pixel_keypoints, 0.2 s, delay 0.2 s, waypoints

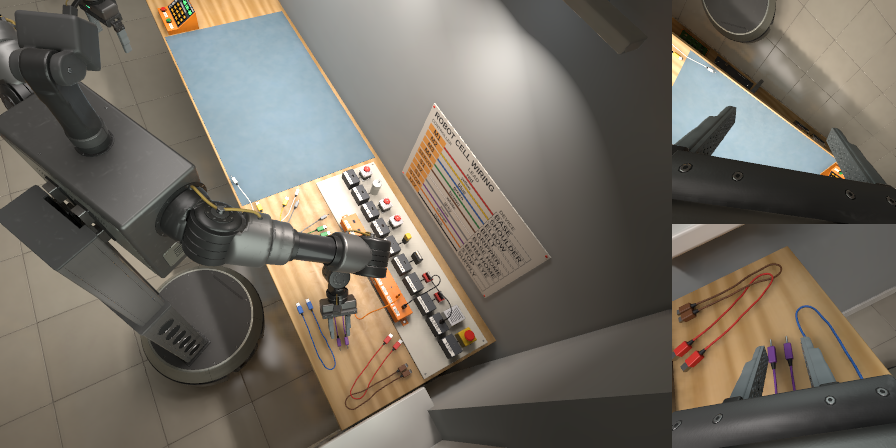R 13 351 1281, 6 95 31, -97 12 -19, 40. L -639 -533 1136, -11 44 89, -80 -57 18, 110. Base. Camera 1360, 11 -44 -89

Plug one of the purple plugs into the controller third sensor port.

R501612503512658503494663503 L259162500 B501500500
